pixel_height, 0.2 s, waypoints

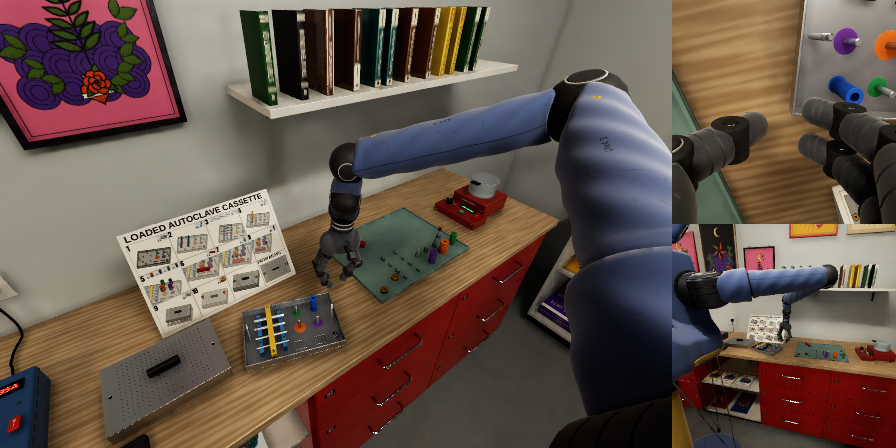R -2 649 633, -9 100 -2, -95 -9 -31, 24, tips 0 -24 177, 15 23 178, -15 23 178. Base. Camera 755, 0 59 81, 100 0 0

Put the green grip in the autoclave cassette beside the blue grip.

R354267106500493499502t500500500i500501500m500501500 B500500500
